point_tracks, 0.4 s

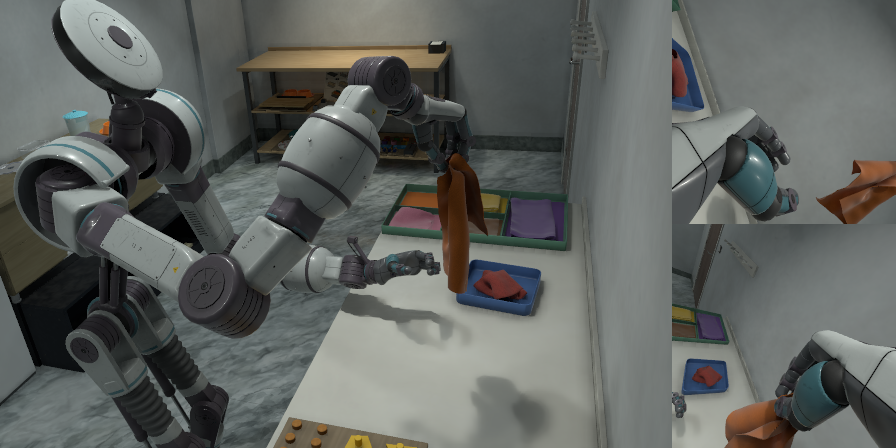R 217 -122 1201, 25 81 53, 85 -45 28, 0, tips 22 50 152, 28 69 154, 5 66 153. L 206 110 1532, 20 8 -98, -96 19 -18, 36, tips 21 -29 153, 30 -86 155, 6 -86 154. Base. Camera 1024, -7 -89 -45
0: (435.5, 105.0, 1.138)
1: (441.4, 163.0, 1.198)
2: (449.6, 158.7, 1.204)
3: (0.022, 0.050, 0.152)
4: (0.028, 0.069, 0.154)
5: (0.005, 0.066, 0.153)
10: (402.3, 260.2, 1.649)
11: (406.3, 269.0, 1.526)
12: (427.5, 264.4, 1.537)
13: (0.021, -0.029, 0.153)
14: (0.030, -0.086, 0.155)
15: (0.006, -0.086, 0.154)
base: (0.000, 0.000, 0.000)

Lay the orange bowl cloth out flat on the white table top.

0: (433.8, 103.7, 1.148)
1: (440.3, 161.1, 1.208)
2: (448.2, 156.8, 1.214)
3: (0.025, 0.077, 0.140)
4: (0.029, 0.051, 0.146)
5: (0.006, 0.060, 0.150)
10: (402.0, 261.7, 1.646)
11: (406.3, 269.7, 1.524)
12: (427.3, 265.4, 1.534)
13: (0.021, -0.030, 0.153)
